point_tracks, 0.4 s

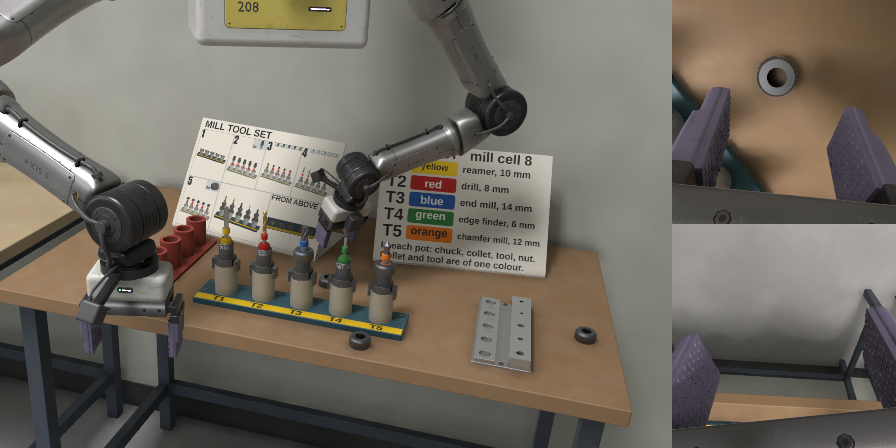R -260 150 905, -6 93 37, -100 -5 -4, 94. L 0 25 1544, -26 72 64, 83 -17 53, 64. Base. Camera 736, 6 -92 -38
0: (128.5, 254.6, 0.860)
1: (178.1, 341.0, 0.907)
2: (88.8, 337.5, 0.903)
10: (350.0, 193.7, 1.467)
11: (350.7, 231.1, 1.566)
12: (318.8, 238.0, 1.522)
base: (0.000, 0.000, 0.000)

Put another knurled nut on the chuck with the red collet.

0: (128.5, 254.4, 0.860)
1: (178.0, 340.9, 0.907)
2: (88.8, 337.3, 0.903)
10: (347.9, 225.8, 1.510)
11: (342.1, 258.8, 1.612)
12: (315.5, 268.9, 1.555)
